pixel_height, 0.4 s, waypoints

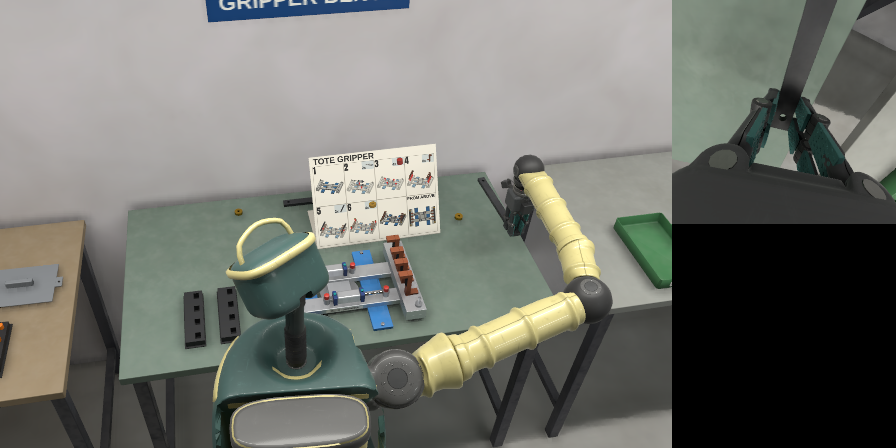R 588 1456 1559, 1 100 0, 97 -1 24, 24. Base. Camera 1568, 1 68 73, 100 -2 0

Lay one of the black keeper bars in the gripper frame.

R523253152500457501491 B500500500
